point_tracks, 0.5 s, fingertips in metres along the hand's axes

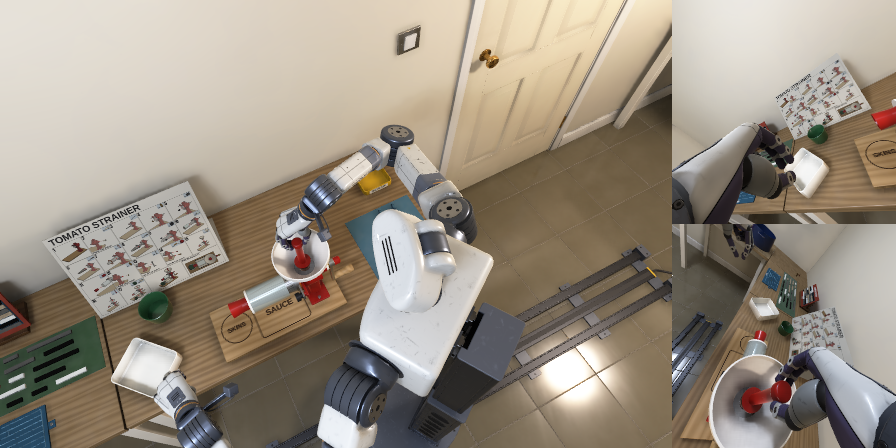R -109 52 1257, 11 47 88, -98 22 0, 24, tips 15 27 124, 24 65 126, 6 65 125, -10 43 56, -22 42 51. L -384 403 1132, -20 25 95, 69 72 -4, 8, tips 15 -35 125, 24 -58 125, 7 -58 125, -10 -40 66, -22 -39 60. Base. Camera 2270, -7 -50 -86
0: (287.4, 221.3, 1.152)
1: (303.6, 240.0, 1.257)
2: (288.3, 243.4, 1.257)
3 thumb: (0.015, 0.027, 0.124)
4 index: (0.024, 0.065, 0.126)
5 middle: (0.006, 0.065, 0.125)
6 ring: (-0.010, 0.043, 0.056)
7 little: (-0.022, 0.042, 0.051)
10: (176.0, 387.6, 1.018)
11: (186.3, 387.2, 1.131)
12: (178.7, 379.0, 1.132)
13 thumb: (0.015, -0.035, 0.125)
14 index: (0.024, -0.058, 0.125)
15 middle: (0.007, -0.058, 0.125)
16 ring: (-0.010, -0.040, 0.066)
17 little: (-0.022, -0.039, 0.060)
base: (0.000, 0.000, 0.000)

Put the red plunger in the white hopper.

0: (288.6, 224.0, 1.163)
1: (302.0, 242.9, 1.268)
2: (291.8, 245.2, 1.268)
3 thumb: (0.017, 0.048, 0.118)
4 index: (0.022, 0.052, 0.122)
5 middle: (0.006, 0.056, 0.121)
6 ring: (-0.011, 0.042, 0.056)
7 little: (-0.021, 0.042, 0.052)
10: (176.0, 387.7, 1.018)
11: (186.3, 387.3, 1.131)
12: (178.6, 378.9, 1.132)
14 index: (0.024, -0.059, 0.126)
15 middle: (0.007, -0.059, 0.126)
16 ring: (-0.010, -0.040, 0.067)
17 little: (-0.021, -0.039, 0.060)
base: (0.000, 0.000, 0.001)
